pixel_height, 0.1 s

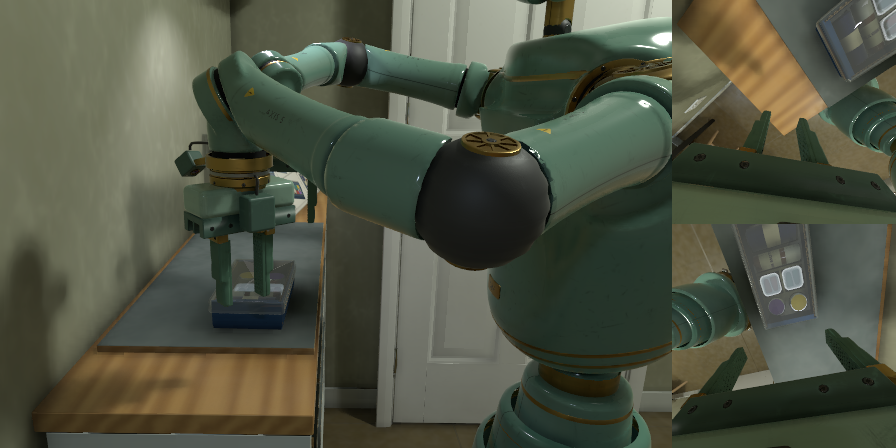R -98 219 857, 0 100 0, -100 0 2, 110. L -100 232 568, 0 100 0, 78 0 63, 37. Base. Camera 349, 0 26 96, 100 -1 0

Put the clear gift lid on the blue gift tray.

R277206135500500499500 L243288117500500500500 B500500500
